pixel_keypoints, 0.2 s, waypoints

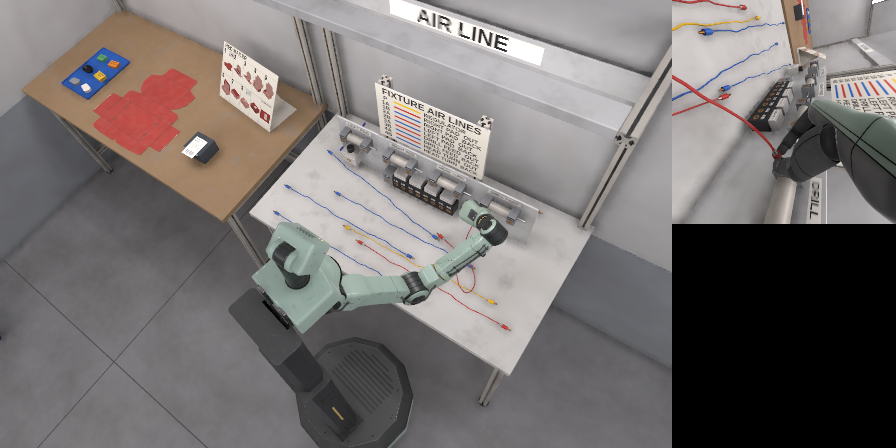R 541 -38 1934, 52 -10 85, -77 -49 41, 1, tips 18 40 149, 22 67 150, 8 53 82, -13 49 73. Base. Camera 1925, -15 -49 -86

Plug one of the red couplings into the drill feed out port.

R631487501641484502638482500t501505499i500495498m500500500r500500500 B500500500
